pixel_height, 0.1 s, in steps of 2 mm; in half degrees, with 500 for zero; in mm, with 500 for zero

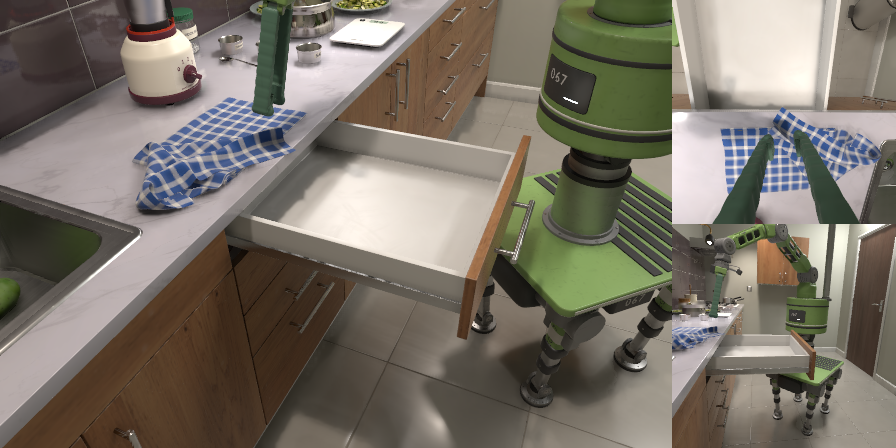R -148 434 972, -21 98 -1, -28 -7 -96, 40. Camera 1440, -2 61 79, 100 4 0

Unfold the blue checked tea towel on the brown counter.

R279094498500510486500
